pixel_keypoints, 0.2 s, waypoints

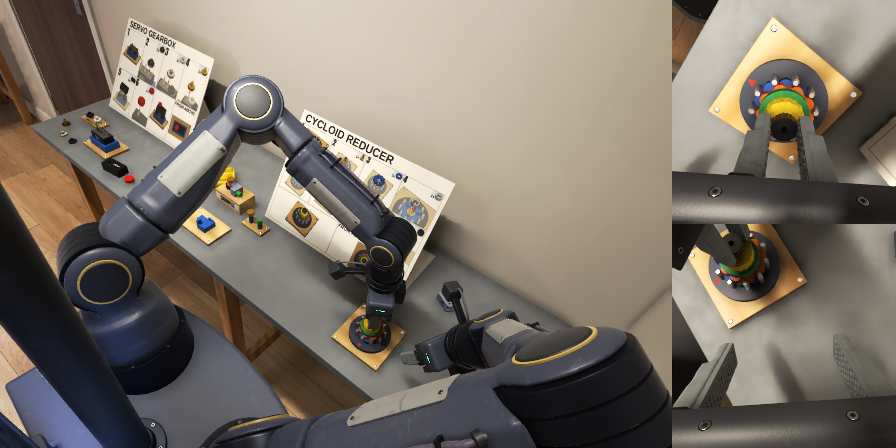R 168 232 795, -27 32 91, 91 -24 35, 79. L 76 190 873, -7 71 70, 10 -69 72, 21. Base. Camera 809, 8 -71 -70

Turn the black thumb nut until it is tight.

R623680500567699500611672500 L545583500537622505536655495 B500500500
